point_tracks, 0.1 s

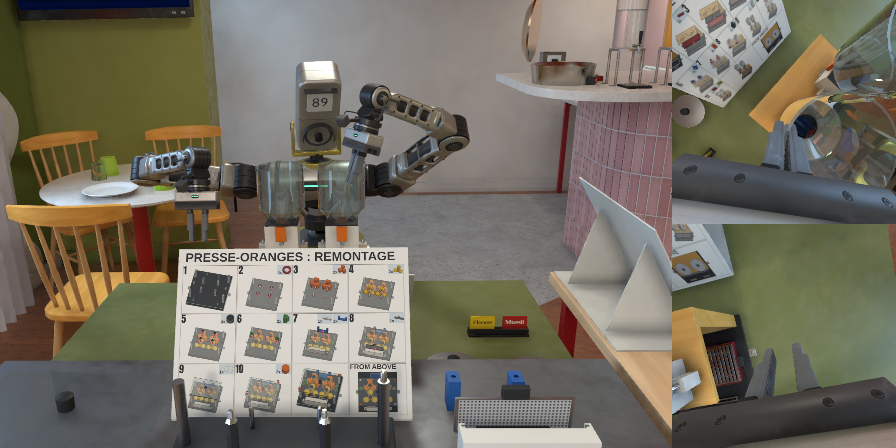R -366 35 1636, 1 100 2, -100 1 3, 22. L 40 -112 1538, -27 95 17, -46 -28 84, 4. Base. Camera 762, -2 -95 -31
0: (196.4, 190.8, 1.633)
1: (205.1, 236.0, 1.635)
2: (189.3, 236.1, 1.636)
10: (364.2, 131.1, 1.518)
11: (348.6, 176.9, 1.548)
12: (353.2, 179.0, 1.528)
base: (0.000, 0.000, 0.000)

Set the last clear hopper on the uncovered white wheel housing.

10: (363.6, 131.5, 1.518)
11: (346.6, 176.7, 1.555)
12: (354.6, 180.2, 1.520)
